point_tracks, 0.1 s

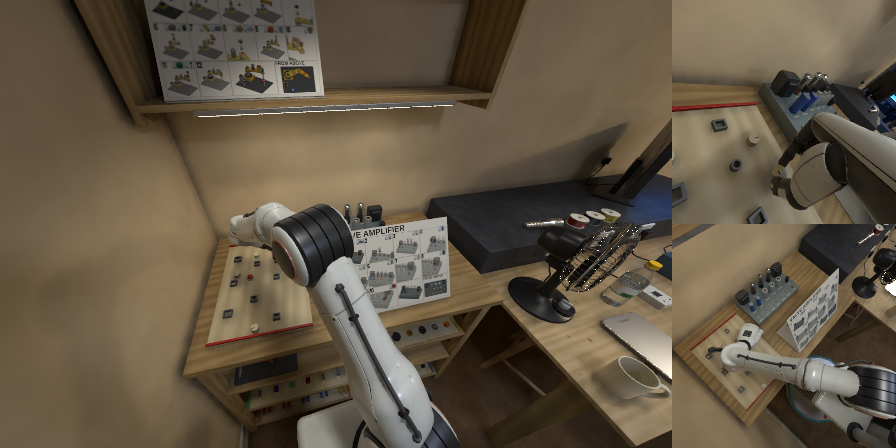R -186 155 913, 2 79 61, 71 -44 54, 8, tips 22 46 176, 22 87 178, 9 64 89, -15 61 80, -31 60 72. Base. Camera 1545, 0 -79 -61
0: (284.6, 239.0, 0.840)
1: (286.4, 262.9, 0.905)
2: (292.2, 259.2, 0.921)
3: (0.022, 0.046, 0.176)
4: (0.022, 0.087, 0.178)
5: (0.009, 0.064, 0.089)
6: (-0.015, 0.061, 0.080)
7: (-0.031, 0.060, 0.072)
base: (0.000, 0.000, 0.000)

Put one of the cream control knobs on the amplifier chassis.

0: (287.4, 241.2, 0.831)
1: (287.7, 262.5, 0.906)
2: (291.8, 259.9, 0.917)
3: (0.022, 0.053, 0.174)
4: (0.022, 0.081, 0.176)
